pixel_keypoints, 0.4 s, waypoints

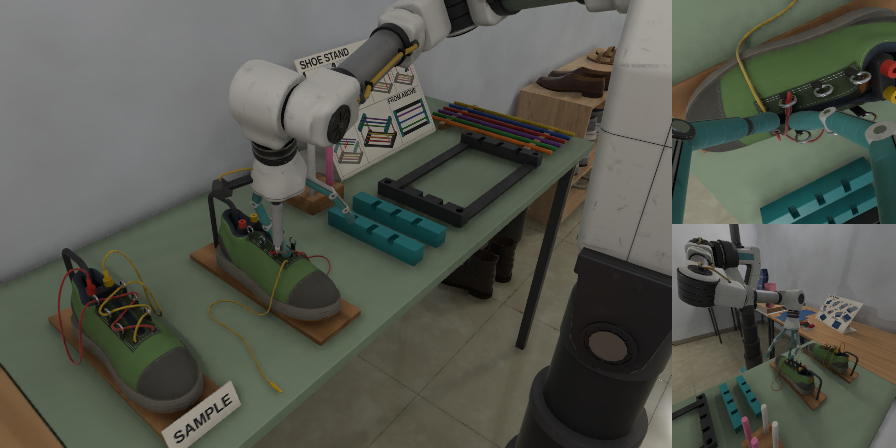R -79 34 870, 1 64 76, 7 -76 64, 78, tips 0 -11 199, 9 6 200, -99 57 192. Camera 1419, 1 -84 -54

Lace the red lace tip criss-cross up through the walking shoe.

R446456509t500500500i500500500m500500500
